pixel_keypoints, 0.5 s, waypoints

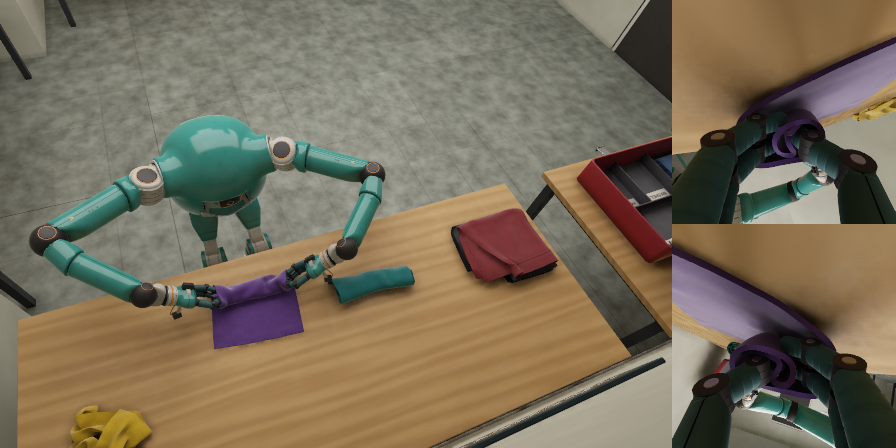R -370 235 1366, 74 14 65, -53 -46 71, 0, tips 0 -9 145, 12 4 145, -12 6 147. L -161 190 1416, -83 48 28, 4 56 -83, 0, tips 0 11 145, 12 -5 146, -12 -6 147. Base. Camera 2130, 8 -55 -83

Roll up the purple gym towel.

R347606500386614493381602507t500488500i500518501m500516500 L481560501450591494452577508t500510500i500484501m500485499
